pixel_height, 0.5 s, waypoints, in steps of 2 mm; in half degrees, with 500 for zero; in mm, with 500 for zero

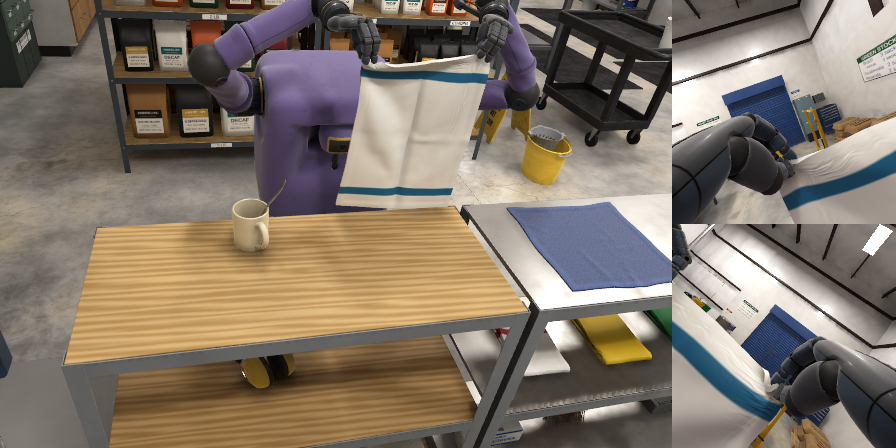R 94 343 1066, 32 76 -56, 33 -65 -69, 0, tips 17 38 103, 26 47 106, 7 47 106. L 349 333 1123, -29 77 -57, -23 52 82, 0, tips 17 -37 103, 26 -47 105, 7 -47 105. Camera 1743, 5 59 81, 100 -8 0

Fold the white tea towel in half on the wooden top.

R370079685498511504500t505528483i500478485m500488493 L489069695504495499500t504471482i500522486m500511495
